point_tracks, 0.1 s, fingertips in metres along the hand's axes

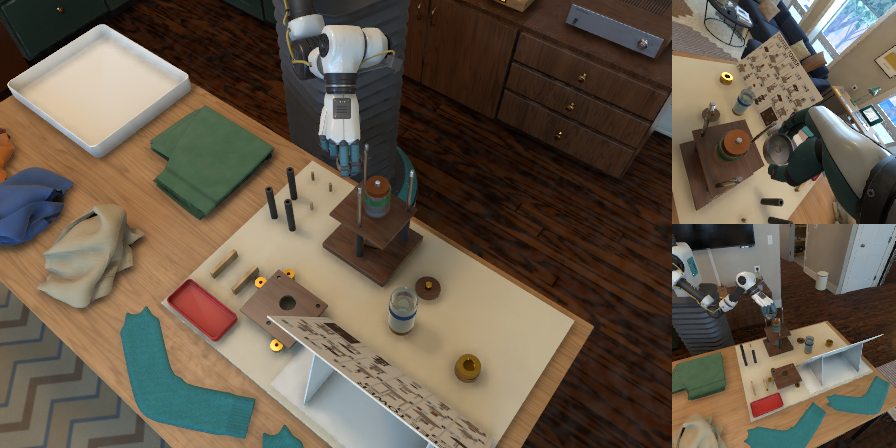R 27 -129 1167, 2 64 77, -2 77 -64, 47, tips 15 14 124, 24 76 125, 6 76 125, -10 42 56, -22 42 51. Base. Camera 1199, -3 -56 -83
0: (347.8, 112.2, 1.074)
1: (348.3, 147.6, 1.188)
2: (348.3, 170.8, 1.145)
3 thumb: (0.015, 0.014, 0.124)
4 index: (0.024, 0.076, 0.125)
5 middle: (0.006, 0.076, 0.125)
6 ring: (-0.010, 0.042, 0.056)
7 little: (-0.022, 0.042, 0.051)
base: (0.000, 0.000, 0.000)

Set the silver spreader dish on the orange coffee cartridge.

0: (367.7, 109.7, 1.071)
1: (367.3, 146.1, 1.181)
2: (367.3, 164.7, 1.150)
3 thumb: (0.015, 0.031, 0.122)
4 index: (0.024, 0.068, 0.124)
5 middle: (0.006, 0.067, 0.123)
6 ring: (-0.011, 0.042, 0.056)
7 little: (-0.021, 0.041, 0.051)
